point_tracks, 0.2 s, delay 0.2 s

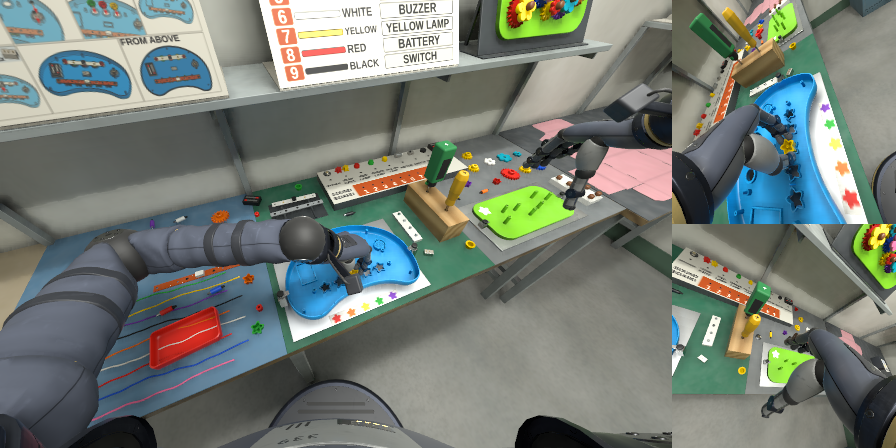R 392 -79 425, 0 66 75, 0 -75 66, 96, tips 15 -12 123, 21 106 124, 4 106 125, -13 107 122, -28 104 102. L 43 114 546, 3 68 74, -77 49 -41, 18, tips 15 -29 125, 24 -62 126, 6 -62 125, -10 -42 61, -21 -40 55. Base. Head 0 49. Camera 534, 0 -66 -75
0: (606.0, 113.7, 0.335)
1: (569.6, 201.8, 0.387)
2: (530.8, 161.7, 0.463)
3: (0.015, -0.012, 0.123)
4: (0.021, 0.106, 0.124)
5: (0.004, 0.106, 0.125)
6: (-0.013, 0.107, 0.122)
7: (-0.028, 0.104, 0.102)
10: (354.8, 239.6, 0.457)
11: (347.1, 275.9, 0.538)
12: (358.9, 266.8, 0.554)
13: (0.015, -0.029, 0.125)
14: (0.024, -0.062, 0.126)
15: (0.006, -0.062, 0.125)
16: (-0.010, -0.042, 0.061)
17: (-0.021, -0.040, 0.055)
base: (0.000, 0.000, 0.000)
head: (0.000, 0.851)

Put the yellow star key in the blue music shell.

0: (606.0, 113.7, 0.335)
1: (569.5, 201.8, 0.387)
2: (530.8, 161.7, 0.463)
10: (354.8, 240.2, 0.459)
11: (349.5, 274.5, 0.543)
12: (356.6, 269.0, 0.552)
13: (0.015, -0.036, 0.123)
14: (0.023, -0.058, 0.125)
15: (0.006, -0.060, 0.125)
head: (0.002, 0.848)
